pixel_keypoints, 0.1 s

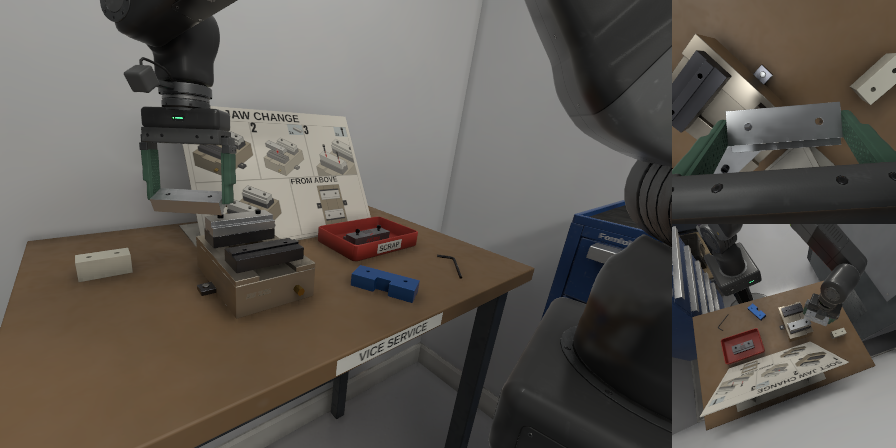R -218 -45 498, -4 98 20, -100 -6 7, 104. Camera 265, 7 -95 -31

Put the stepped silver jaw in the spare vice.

R381339486428462512347470425
